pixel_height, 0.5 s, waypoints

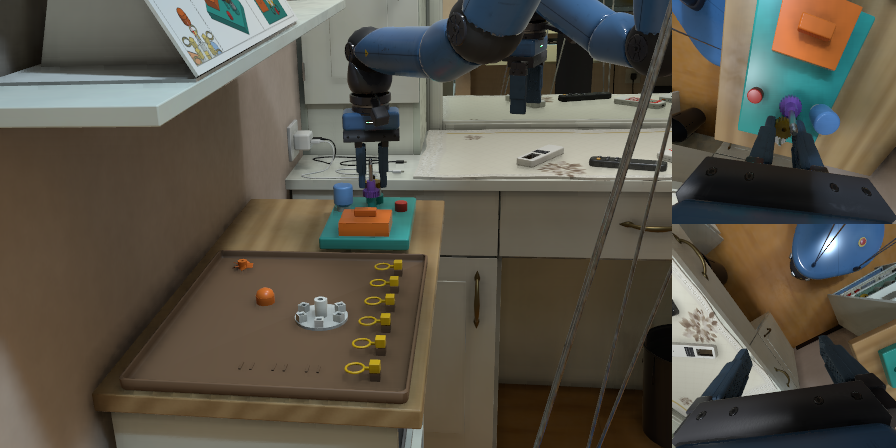R 352 324 1520, 0 100 0, -48 0 -88, 94. L 46 408 1331, 0 100 0, -100 0 5, 26. Base. Camera 481, -2 34 94, 100 5 0

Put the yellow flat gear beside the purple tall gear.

R525101157 L372183065500500500475 B501500500
